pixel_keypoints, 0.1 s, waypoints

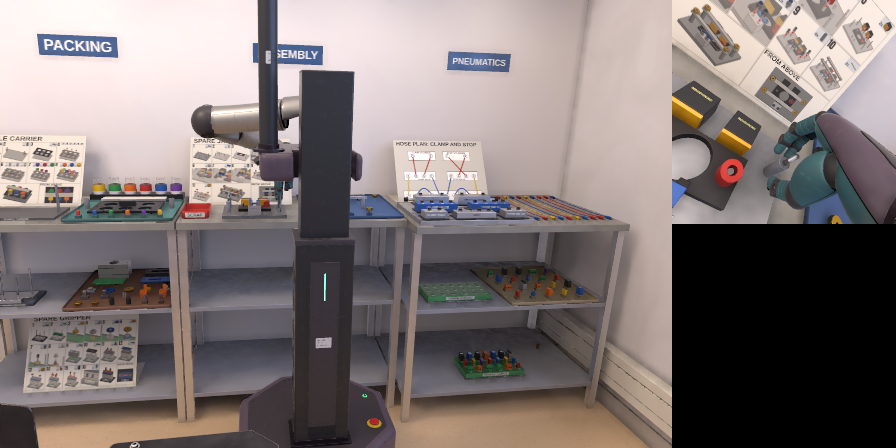R -225 -102 2012, -5 94 33, -15 -34 93, 28, tips 15 25 125, 24 68 126, 6 68 125, -10 42 64, -22 39 59. Base. Camera 472, 3 -97 -25

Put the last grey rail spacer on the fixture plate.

R444407499444455495444449501t500498500i499502500m500502500r500500501l501500501 B501500500
